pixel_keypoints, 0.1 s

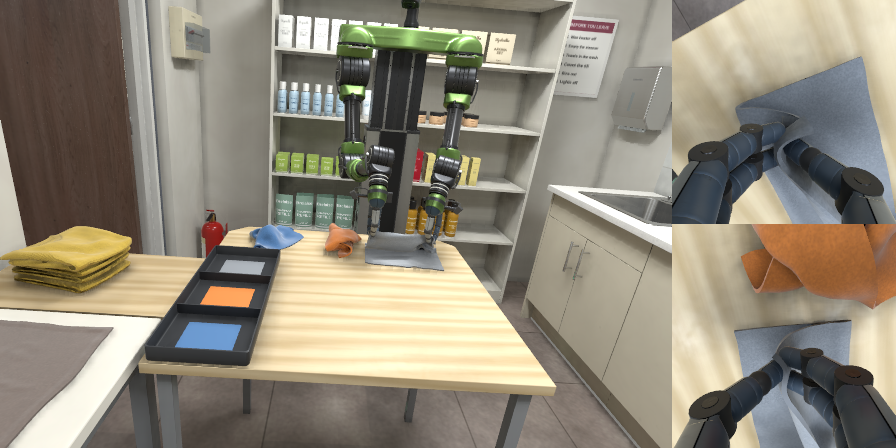R 119 23 1271, -7 94 35, 6 -34 94, 0, tips 0 -6 146, 12 4 146, -12 5 148. L 309 48 1310, -7 94 34, -49 27 -83, 0, tips 0 7 145, 12 -7 146, -12 -6 147. Base. Camera 534, 8 -94 -34

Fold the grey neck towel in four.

R539471493535526493535523493t500526483i500481489m500477487 L598478493591531494593529494t500474484i500520490m500521489
